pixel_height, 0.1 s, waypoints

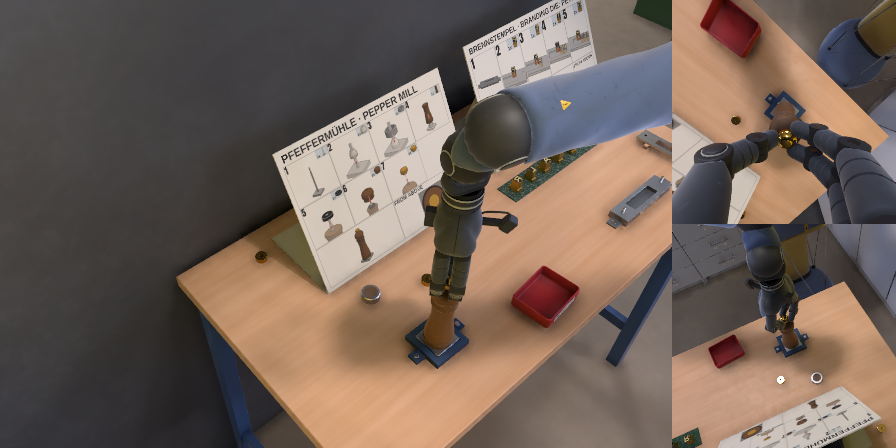R 173 848 668, 0 100 -1, -21 -1 -98, 11, tips 0 -17 175, 15 17 177, -15 15 176. Base. Camera 1034, -1 73 68, 100 1 0

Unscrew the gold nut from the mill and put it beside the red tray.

R447277186500472500489t500524488i500479491m500485494 B500500500
